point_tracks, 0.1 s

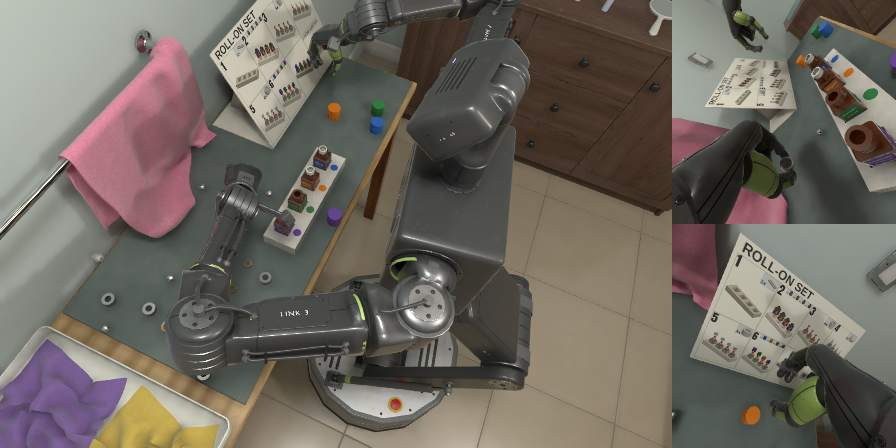R -27 -400 1206, -6 50 87, -77 -57 28, 33, tips 15 23 124, 23 71 125, 6 71 125, -10 41 66, -21 39 60. L -217 -69 1108, -36 28 89, -21 90 -37, 7, tips 15 -31 124, 16 -62 125, 7 -44 63, -10 -43 55, -22 -42 50. Base. Camera 1836, 6 -49 -87
0: (326.5, 25.4, 1.102)
1: (332.4, 70.9, 1.199)
2: (316.6, 60.9, 1.213)
3: (0.015, 0.023, 0.124)
4: (0.023, 0.071, 0.125)
5: (0.006, 0.071, 0.125)
6: (-0.010, 0.041, 0.066)
7: (-0.021, 0.039, 0.060)
10: (252.7, 174.2, 1.001)
11: (240.6, 198.4, 1.103)
12: (243.9, 188.3, 1.113)
13: (0.015, -0.031, 0.124)
14: (0.016, -0.062, 0.125)
15: (0.007, -0.044, 0.063)
16: (-0.010, -0.043, 0.055)
17: (-0.022, -0.042, 0.050)
base: (0.000, 0.000, 0.000)

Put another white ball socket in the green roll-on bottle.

0: (326.5, 25.4, 1.102)
1: (332.4, 70.9, 1.199)
2: (316.5, 60.9, 1.213)
4: (0.024, 0.070, 0.125)
5: (0.006, 0.071, 0.126)
6: (-0.010, 0.041, 0.065)
7: (-0.021, 0.039, 0.059)
10: (253.0, 168.8, 0.993)
11: (246.8, 194.7, 1.098)
12: (248.5, 187.0, 1.106)
13: (0.016, -0.041, 0.122)
14: (0.017, -0.053, 0.122)
15: (0.007, -0.045, 0.063)
16: (-0.010, -0.043, 0.056)
17: (-0.021, -0.041, 0.051)
